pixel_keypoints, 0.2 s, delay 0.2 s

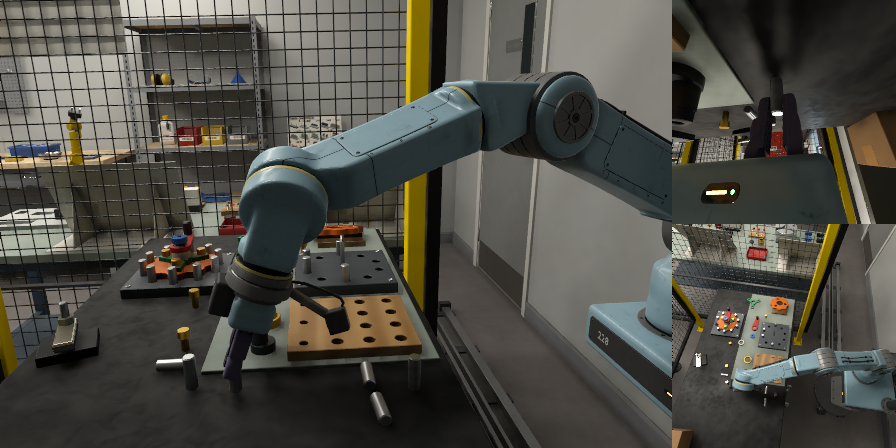R -111 152 525, -31 93 19, 20 26 -94, 12. Base. Camera 318, -3 -96 -27

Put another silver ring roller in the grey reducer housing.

R426506483394656473394669495
